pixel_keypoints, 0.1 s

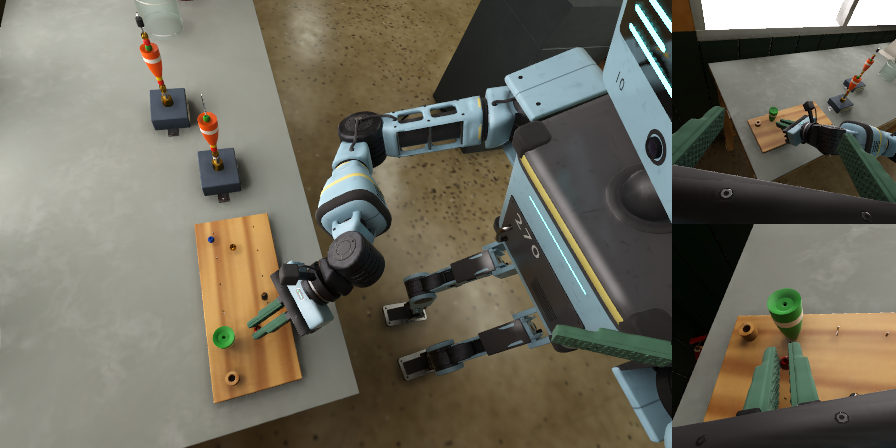R -132 176 590, -79 58 21, -50 -80 33, 11. L 175 143 259, -90 -12 41, 33 -81 49, 110. Base. Camera 680, 15 -46 -87

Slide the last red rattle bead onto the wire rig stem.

R473554488420618494415601488 L906872501
